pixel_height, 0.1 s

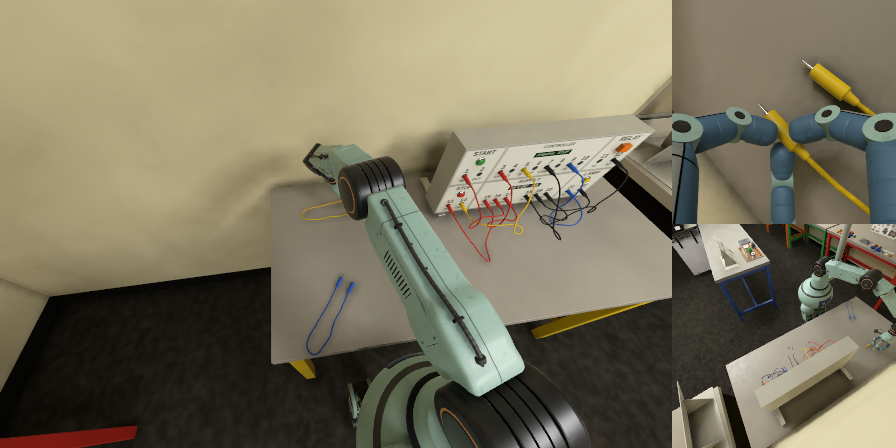R 77 727 640, 52 85 12, -82 53 -20, 11, tips 0 -14 131, 12 6 132, -12 5 132. Base. Head -9 54. Camera 762, 0 81 58, 100 0 0

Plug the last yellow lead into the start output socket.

R356197042500499500489t500500500i495499497m506499497 B500500500 E501500
